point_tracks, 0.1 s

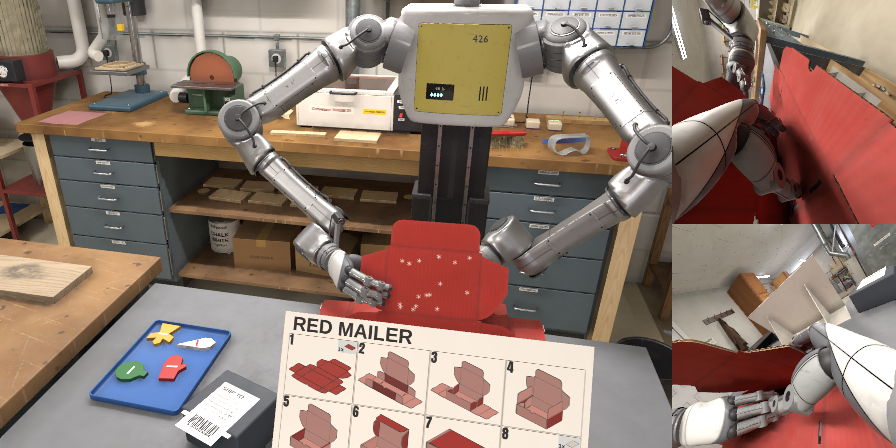R 110 127 1191, 93 32 -17, -26 27 -93, 59, tips 13 14 134, 25 89 135, 7 89 135, -12 93 132. L 243 211 1201, -17 95 -28, 98 14 -11, 85, tips 10 0 134, 23 -101 135, 7 -101 135, -12 -102 131. Base. Camera 1568, -1 -90 -43
0: (334.3, 263.6, 1.211)
1: (389.7, 275.6, 1.227)
2: (383.2, 289.3, 1.154)
3: (0.013, 0.014, 0.134)
4: (0.025, 0.089, 0.135)
5: (0.007, 0.089, 0.135)
6: (-0.012, 0.093, 0.132)
10: (453.4, 266.7, 1.234)
11: (471.8, 324.4, 1.195)
12: (423.1, 316.5, 1.207)
13: (0.010, 0.000, 0.134)
14: (0.023, -0.101, 0.135)
15: (0.007, -0.101, 0.135)
16: (-0.012, -0.102, 0.131)
base: (0.000, 0.000, 0.000)

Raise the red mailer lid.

0: (334.6, 264.0, 1.219)
1: (389.8, 275.8, 1.235)
2: (383.2, 288.9, 1.161)
3: (0.012, 0.013, 0.134)
4: (0.025, 0.088, 0.135)
5: (0.007, 0.088, 0.136)
6: (-0.012, 0.087, 0.131)
10: (454.4, 269.9, 1.236)
11: (471.5, 327.9, 1.200)
12: (423.7, 319.4, 1.210)
13: (0.010, -0.002, 0.134)
14: (0.025, -0.100, 0.136)
